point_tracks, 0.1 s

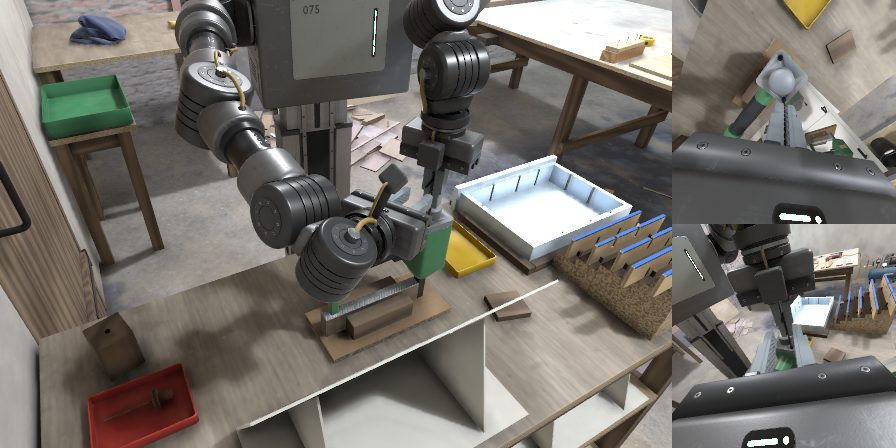R 114 -36 663, 55 -36 75, 83 35 -44, 24. L 155 -42 739, 0 79 61, 82 35 -45, 3. Base. Camera 687, 1 -79 -61
0: (373.0, 229.4, 0.573)
1: (399.9, 193.5, 0.673)
2: (427.4, 203.3, 0.654)
10: (442.1, 129.1, 0.665)
11: (437.9, 199.6, 0.733)
12: (424.5, 194.9, 0.744)
base: (0.000, 0.000, 0.000)

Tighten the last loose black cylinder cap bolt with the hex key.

0: (376.7, 226.8, 0.578)
1: (403.7, 191.9, 0.677)
2: (428.6, 200.7, 0.659)
10: (441.9, 129.8, 0.666)
11: (436.5, 199.6, 0.735)
12: (425.2, 195.6, 0.744)
